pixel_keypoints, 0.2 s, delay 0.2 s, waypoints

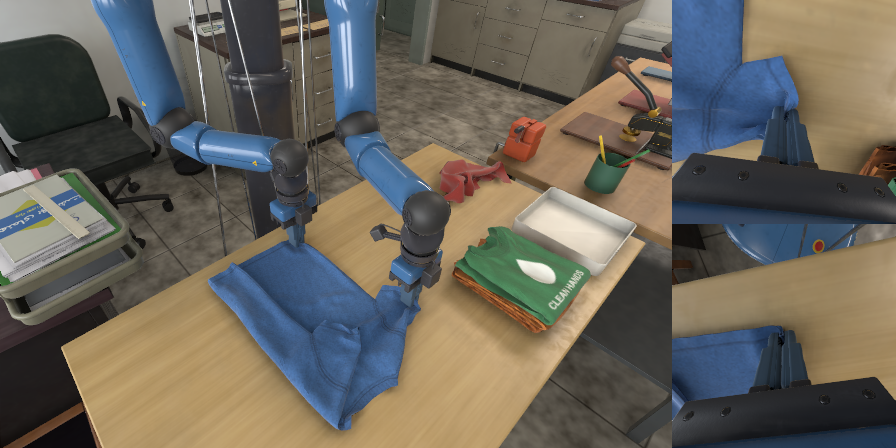R -93 36 916, 0 75 66, 75 -44 50, 5. L 151 150 789, 0 75 66, 75 -44 50, 4. Base. Camera 650, 0 -75 -66

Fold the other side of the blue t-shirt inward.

R457464501457526503462521500 L579549503576604506566615502 B500500500
